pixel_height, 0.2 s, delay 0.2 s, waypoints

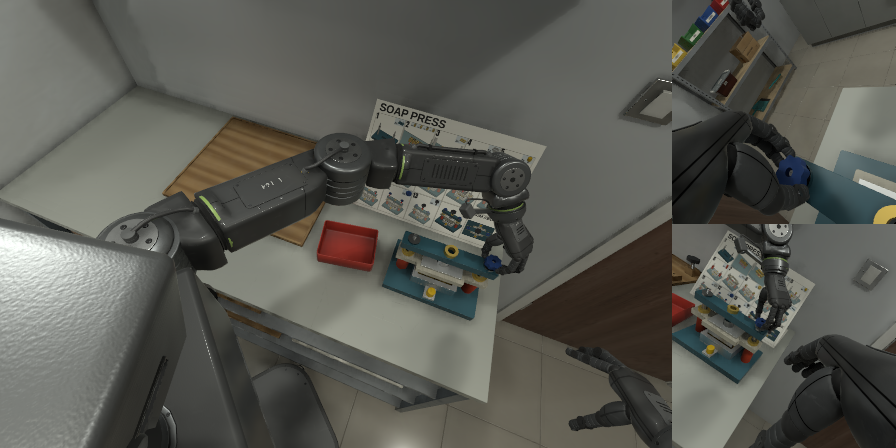R 376 503 50, -21 96 19, 31 -12 94, 81, tips 13 -10 103, 18 89 104, 3 90 105, -11 90 102, -24 88 86. L 360 579 296, -1 100 1, -58 -1 81, 27, tips 15 -19 105, 20 -59 105, 5 -59 105, -8 -33 49, -18 -33 44. Base. Camera 753, 3 83 55, 100 -4 0

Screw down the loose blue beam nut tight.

R575386250500500500500t500500500 L494261174499505499503t497501500i500498500m500497500r500500501l500500501 B500500500
